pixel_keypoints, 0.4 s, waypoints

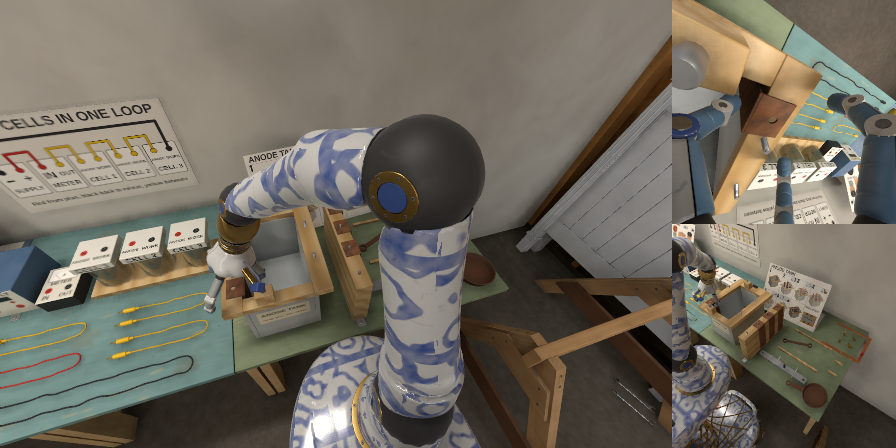R -247 140 618, -35 69 63, -90 -7 -43, 99, tips 0 -58 147, 50 29 147, -50 29 147. Base. Camera 773, 0 -67 -74

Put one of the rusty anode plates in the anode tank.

R397541500415590496364592504t500507500i494497500m506497500 B500500500
